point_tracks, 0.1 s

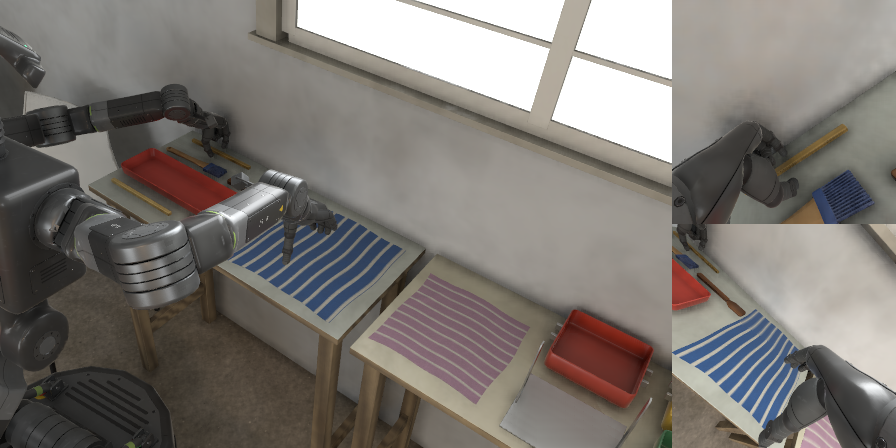R -69 36 1227, -7 77 64, 47 -54 70, 96, tips 15 -12 123, 21 106 124, 4 106 125, -13 107 122, -28 104 102. L -334 -212 1702, -3 73 68, -58 54 -61, 21, tips 15 -22 124, 16 -72 125, 6 -44 75, -9 -40 66, -22 -40 60. Base. Camera 1757, 7 -77 -64
0: (303.0, 193.7, 1.151)
1: (285.6, 257.5, 1.187)
2: (314.9, 225.5, 1.268)
3: (0.015, -0.012, 0.123)
4: (0.021, 0.106, 0.124)
5: (0.004, 0.106, 0.125)
6: (-0.013, 0.107, 0.122)
7: (-0.028, 0.104, 0.102)
10: (211.6, 111.1, 1.621)
11: (211.2, 151.2, 1.690)
12: (221.4, 144.3, 1.715)
13: (0.015, -0.022, 0.124)
14: (0.016, -0.072, 0.125)
15: (0.006, -0.044, 0.075)
16: (-0.009, -0.040, 0.066)
17: (-0.022, -0.040, 0.060)
base: (0.000, 0.000, 0.000)

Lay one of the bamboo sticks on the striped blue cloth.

10: (211.6, 111.3, 1.622)
11: (211.1, 151.4, 1.691)
12: (221.4, 144.5, 1.716)
13: (0.015, -0.021, 0.124)
15: (0.006, -0.044, 0.074)
17: (-0.021, -0.040, 0.060)
